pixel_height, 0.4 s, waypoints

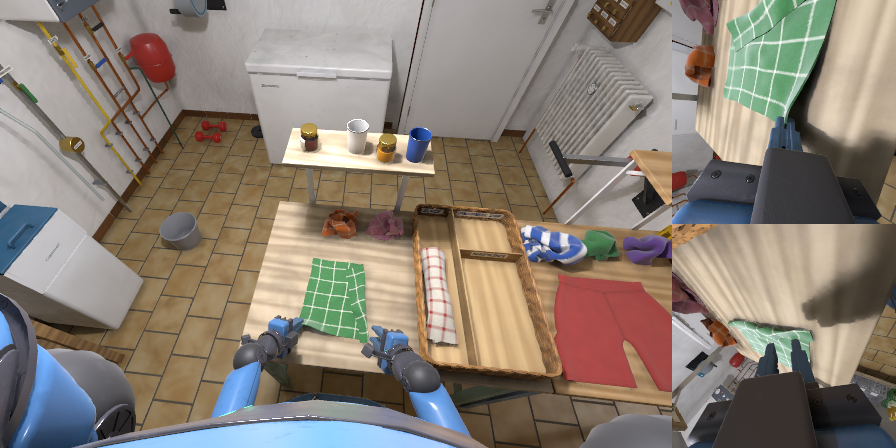R 115 853 229, -29 74 61, -17 59 -79, 22. L -116 890 274, 37 71 60, -7 67 -74, 2. Base. Head 6 54. Camera 918, 0 81 58, 100 0 0

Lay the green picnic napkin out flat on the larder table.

R391327090494457465500 L297322028500500500498 B500500500
